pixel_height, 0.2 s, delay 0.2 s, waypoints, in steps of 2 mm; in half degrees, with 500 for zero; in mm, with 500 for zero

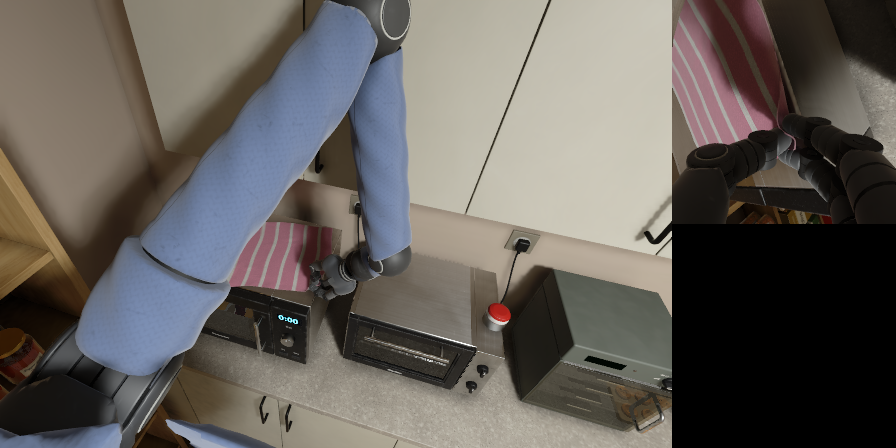R -5 785 655, -43 80 42, 57 60 -56, 0, tips 0 -5 176, 15 8 179, -15 5 178. Camera 1968, 4 65 76, 100 -7 0

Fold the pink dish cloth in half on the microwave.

R316281591t500528483i500475487m500479489
